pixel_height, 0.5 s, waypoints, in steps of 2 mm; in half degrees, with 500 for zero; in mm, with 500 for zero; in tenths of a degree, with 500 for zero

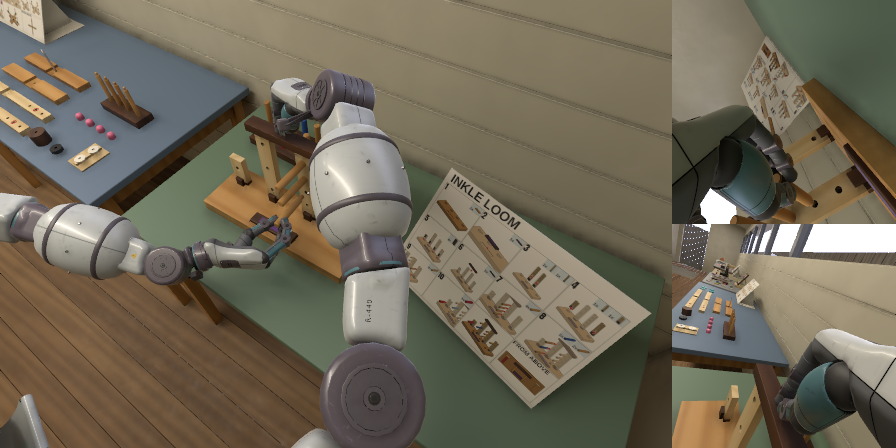R -133 553 660, -30 94 19, -41 -30 86, 0, tips 18 57 150, 26 67 156, 9 56 79. L -158 723 526, 54 1 84, -84 0 54, 4, tips 22 -45 152, 33 -64 153, 8 -74 154. Base. Camera 1637, -2 81 59, 100 3 0

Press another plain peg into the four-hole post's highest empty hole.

R283134532499500499500t506521491i505469486m500500500 L277223457499500500496t498486495i499502499m500513494 B500500500
